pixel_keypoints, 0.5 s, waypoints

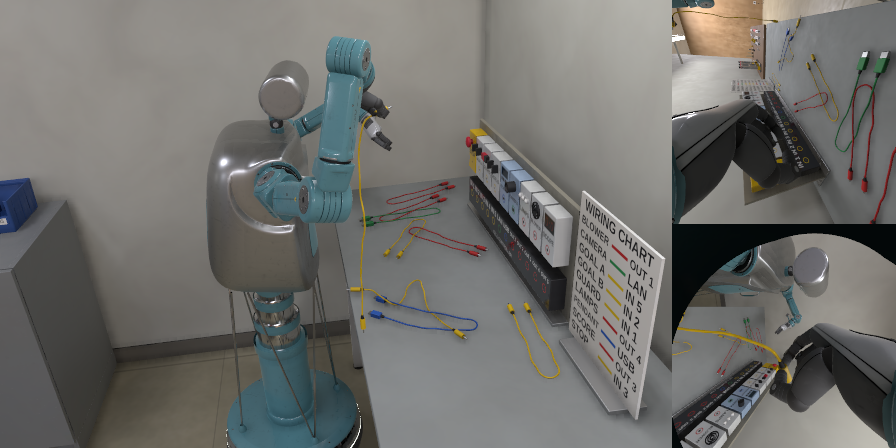R 97 -233 1297, 66 49 57, -44 -36 82, 1, tips 18 35 106, 20 56 108, 7 45 62. L 187 -260 2077, 73 59 34, -8 -43 90, 11, tips 17 -28 106, 18 -66 108, 6 -44 75. Base. Camera 921, -9 -89 -44

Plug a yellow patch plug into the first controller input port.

R509283503547337504544334500t501504499i501493495m500499501 L529352502553383504555388499t500501500i500500500m500500501 B561596501
